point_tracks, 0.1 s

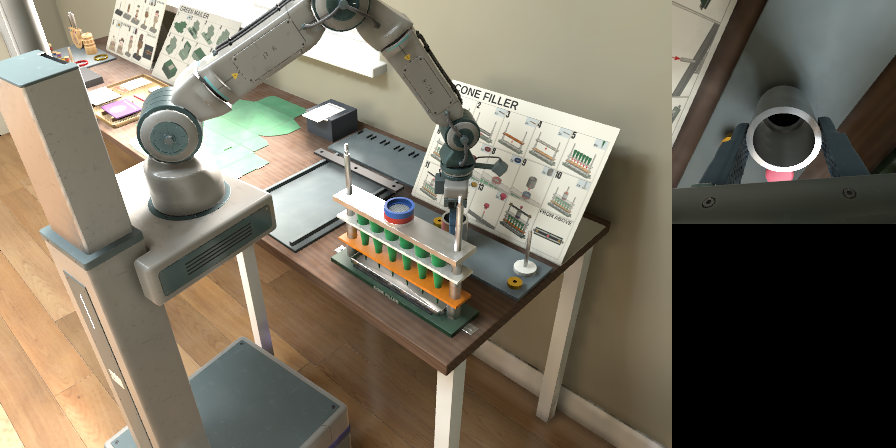R 262 -7 1301, 7 81 58, -19 58 -79, 57. Base. Camera 832, -7 -81 -58
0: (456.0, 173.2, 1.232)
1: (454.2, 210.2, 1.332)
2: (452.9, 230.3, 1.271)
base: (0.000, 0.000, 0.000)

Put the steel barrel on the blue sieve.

0: (455.9, 167.1, 1.223)
1: (454.1, 206.1, 1.319)
2: (453.0, 223.5, 1.266)
